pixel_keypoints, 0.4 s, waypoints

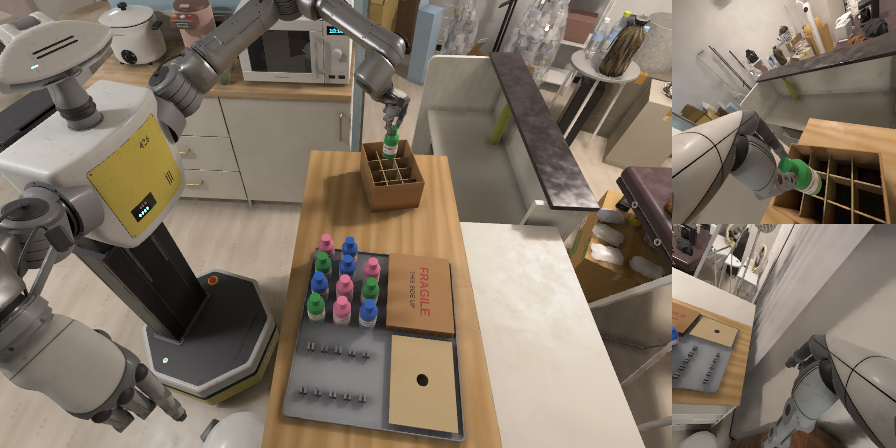R -237 201 440, 1 62 78, 88 38 -30, 71, tips 9 -10 133, 17 108 136, 6 47 81, -11 43 72. L 171 -286 1069, 0 63 78, -65 59 -48, 10, tips 16 -33 134, 17 -69 135, 7 -48 68, -12 -46 60. Base. Camera 900, 0 -62 -78

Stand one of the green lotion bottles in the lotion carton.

R254695499280716501335775498t500500500i500505499m500500501r500500500 L562295508554353510559348506t501486496i502513497m500500500r500500501 B500500500
